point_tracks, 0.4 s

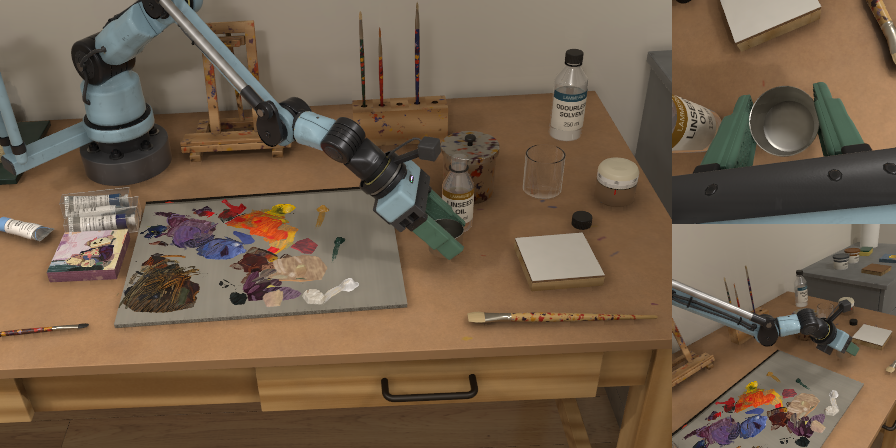R 167 17 1176, 73 62 29, -17 57 -80, 50. Camera 753, -6 -81 -58
0: (391.4, 182.6, 1.141)
1: (452.3, 221.0, 1.204)
2: (449.6, 249.7, 1.147)

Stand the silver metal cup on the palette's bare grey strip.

0: (359.9, 169.5, 1.155)
1: (421.6, 208.7, 1.216)
2: (417.6, 235.3, 1.162)
